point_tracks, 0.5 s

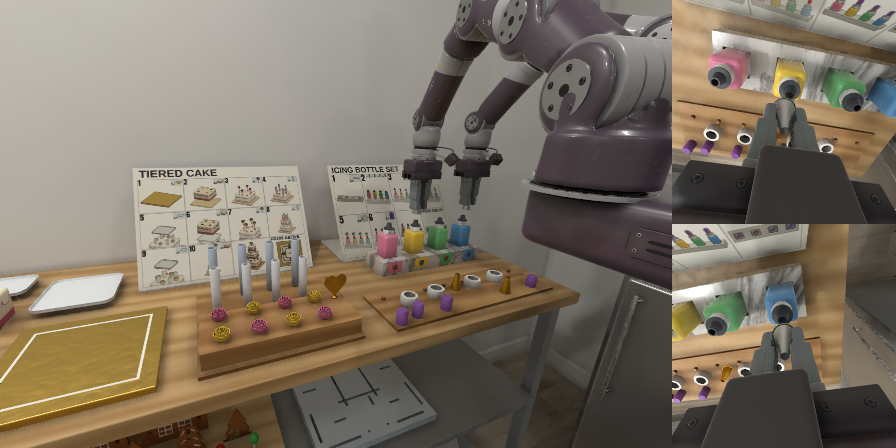R 397 -70 946, -3 96 29, 91 -9 41, 18. L 228 -53 868, -4 96 29, 91 -9 41, 18. Base. Camera 376, 3 -96 -29
0: (473.0, 159.3, 0.911)
1: (462.0, 200.1, 0.938)
2: (471.2, 199.4, 0.953)
10: (422.4, 159.8, 0.834)
11: (422.7, 203.3, 0.876)
12: (411.7, 204.2, 0.861)
base: (0.000, 0.000, 0.000)

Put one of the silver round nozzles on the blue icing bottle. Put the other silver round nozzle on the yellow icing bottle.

0: (470.7, 161.2, 0.919)
1: (461.9, 201.4, 0.949)
2: (466.8, 201.0, 0.957)
10: (422.8, 161.9, 0.843)
11: (420.6, 205.1, 0.882)
12: (414.9, 205.5, 0.874)
